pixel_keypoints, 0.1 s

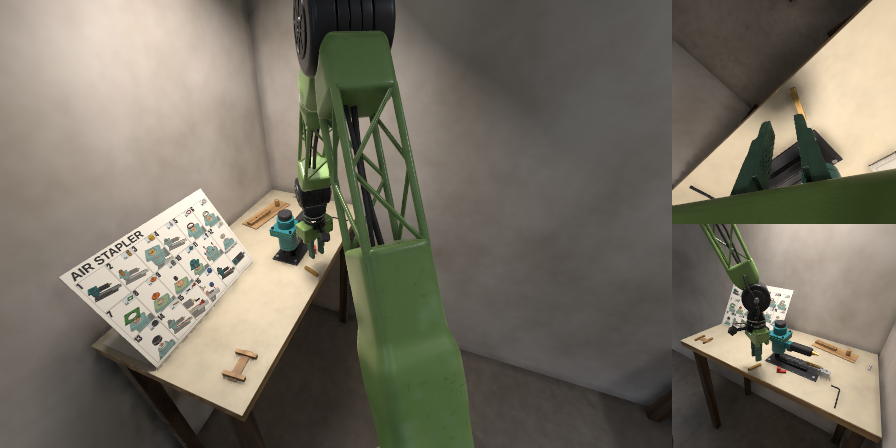R -64 104 968, 1 82 57, -75 38 -54, 27. Base. Head -23 35. Camera 707, 0 -82 -57

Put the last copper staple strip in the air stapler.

R479519492485556495475567492 B500500500
